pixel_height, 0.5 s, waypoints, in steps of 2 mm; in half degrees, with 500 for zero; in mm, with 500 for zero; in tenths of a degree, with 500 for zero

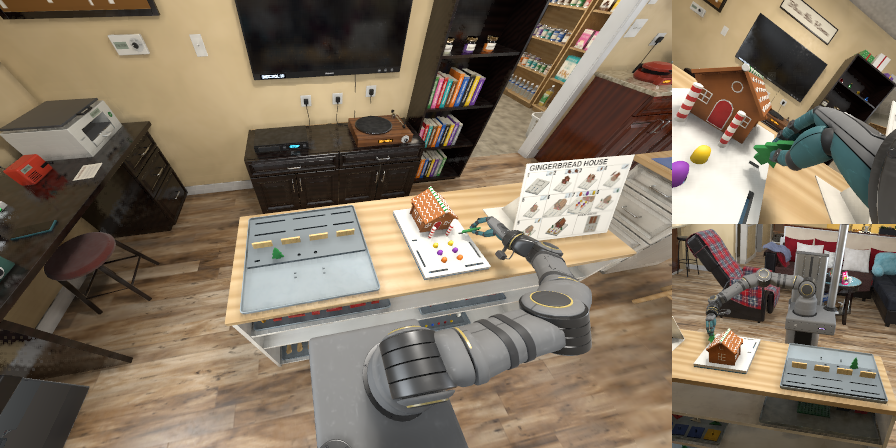R 505 635 520, -31 83 47, -8 -52 85, 2, tips 12 31 105, 19 47 105, 5 46 106. Base. Camera 1555, 0 76 65, 100 0 0

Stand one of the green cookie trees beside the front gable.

R470229452501499500498t500514495i499494498m500493497 B500500500
